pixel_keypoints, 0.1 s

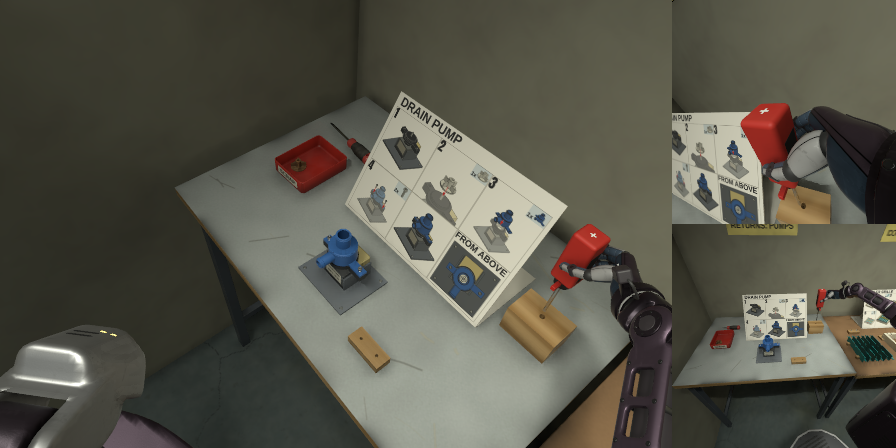R 387 59 786, -51 -12 85, 78 -48 40, 37, tips 17 15 106, 17 65 106, 3 64 106, -11 63 102, -23 84 88. Base. Camera 891, 0 -64 -77

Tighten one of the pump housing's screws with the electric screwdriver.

R795568501711554505727535497t500521496i500492499m500492498r500497499l500500500 B500500500
